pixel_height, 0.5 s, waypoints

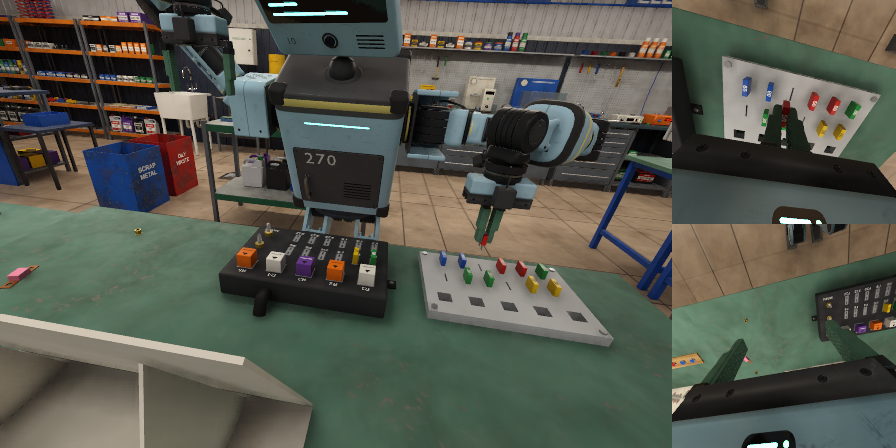R -271 36 674, 0 100 0, 99 0 -17, 110. L 316 274 536, 0 100 0, 99 0 -17, 8. Base. Camera 371, 2 44 90, 100 -6 0

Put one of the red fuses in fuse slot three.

R201086335 L390229109500500500492 B500500500
